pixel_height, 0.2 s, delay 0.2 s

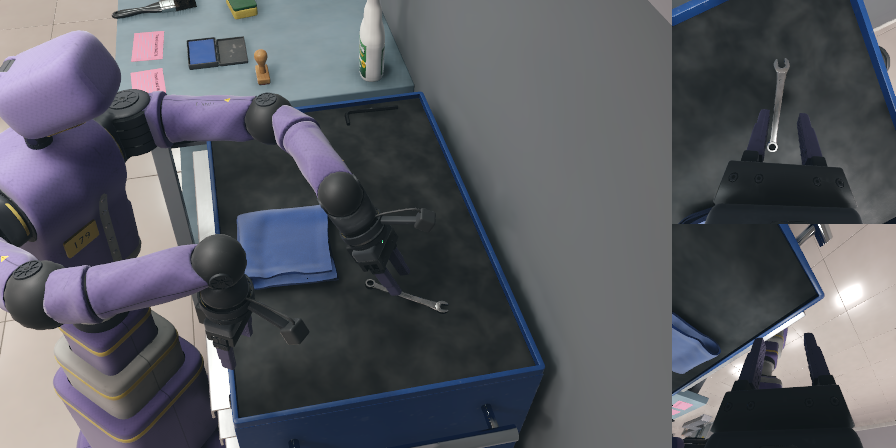R -144 804 510, 0 100 0, -33 0 -94, 44. L 85 853 660, 49 85 -20, -37 0 -93, 32. Camera 906, -1 74 67, 100 1 0

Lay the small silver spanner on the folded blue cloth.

R236344102 L401288020500498500500
